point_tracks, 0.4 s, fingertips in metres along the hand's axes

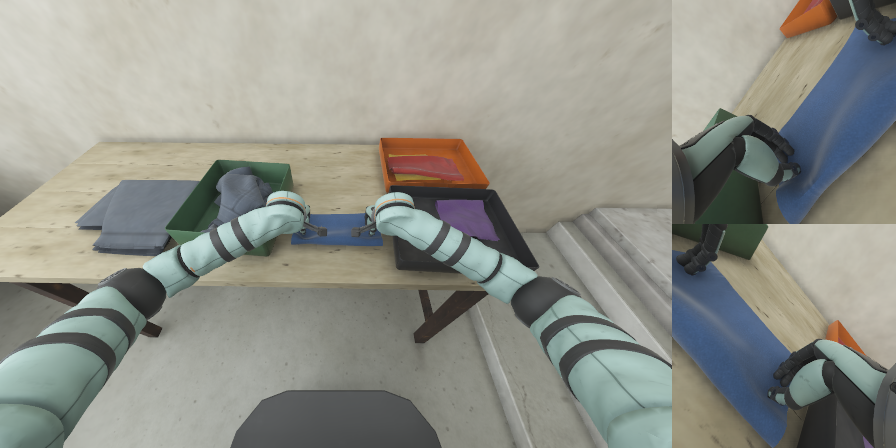R 99 17 646, 0 63 78, -7 -78 62, 10, tips 13 28 104, 18 51 105, 4 51 105. L -92 13 649, -5 62 78, -7 78 -62, 11, tips 13 -28 104, 18 -51 105, 3 -50 105. Base. Head 0 40. Camera 1322, 0 -64 -77
0: (375.0, 199.4, 0.552)
1: (370.1, 233.1, 0.637)
2: (368.3, 224.7, 0.656)
3 thumb: (0.013, 0.028, 0.104)
4 index: (0.018, 0.051, 0.105)
5 middle: (0.004, 0.051, 0.105)
10: (300.5, 198.1, 0.555)
11: (302.5, 231.6, 0.640)
12: (304.2, 223.2, 0.659)
13 thumb: (0.013, -0.028, 0.104)
14 index: (0.018, -0.051, 0.105)
15 middle: (0.003, -0.050, 0.105)
base: (0.000, 0.000, 0.000)
head: (0.000, 0.699)

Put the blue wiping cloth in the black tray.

0: (375.2, 200.9, 0.550)
1: (370.3, 234.5, 0.634)
2: (368.5, 226.1, 0.653)
3 thumb: (0.013, 0.028, 0.105)
4 index: (0.018, 0.050, 0.105)
10: (300.4, 200.0, 0.553)
11: (302.4, 233.4, 0.638)
12: (304.1, 224.9, 0.657)
13 thumb: (0.013, -0.027, 0.104)
15 middle: (0.003, -0.051, 0.105)
